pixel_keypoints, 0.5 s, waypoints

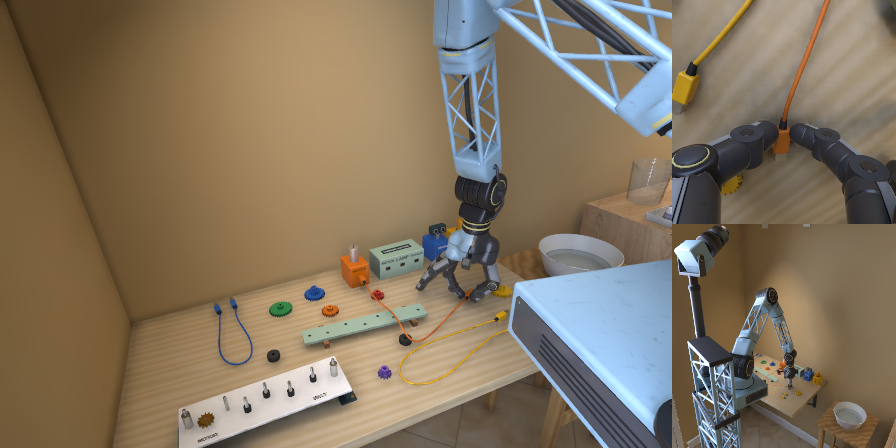R 326 169 948, 5 89 45, -86 -19 47, 9, tips 0 -17 175, 30 110 167, 0 15 177, -30 111 167. Camera 610, -7 -90 -43

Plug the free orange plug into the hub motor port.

R626476464620544472612543462t500524489i500488507m500466481r500488507
